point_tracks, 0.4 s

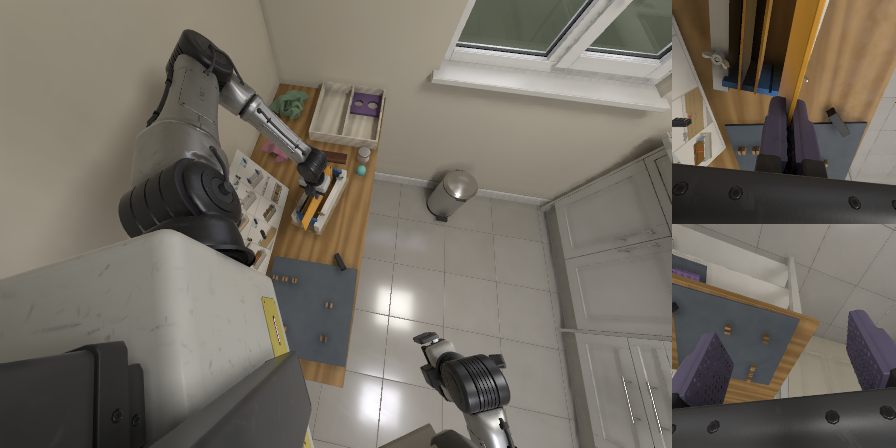R 229 326 535, 0 36 93, 34 88 -34, 94. L -72 -114 829, -1 36 93, 93 35 -13, 3. Base. Head 70 69. Camera 1807, 0 -36 -93
0: (456.6, 372.9, 0.423)
1: (419.9, 334.7, 0.554)
2: (443.2, 386.5, 0.515)
10: (312.8, 173.8, 0.717)
11: (318.4, 193.2, 0.827)
12: (312.8, 191.2, 0.830)
base: (0.000, 0.000, 0.000)
head: (1.223, 1.201)

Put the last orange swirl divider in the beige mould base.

10: (320.1, 160.2, 0.759)
11: (324.5, 180.3, 0.870)
12: (319.7, 178.5, 0.873)
